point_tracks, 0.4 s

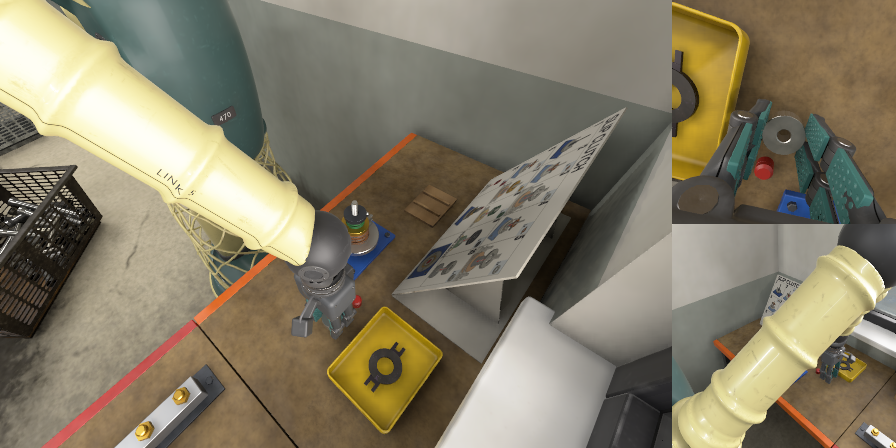R -8 168 565, 7 61 79, -73 -50 46, 37. Base. Camera 588, -7 -61 -79
0: (324.3, 284.8, 0.471)
1: (342.4, 324.6, 0.552)
2: (319.8, 304.9, 0.578)
base: (0.000, 0.000, 0.000)

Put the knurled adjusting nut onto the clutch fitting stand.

0: (321.7, 260.6, 0.433)
1: (340.2, 306.2, 0.516)
2: (318.6, 288.0, 0.539)
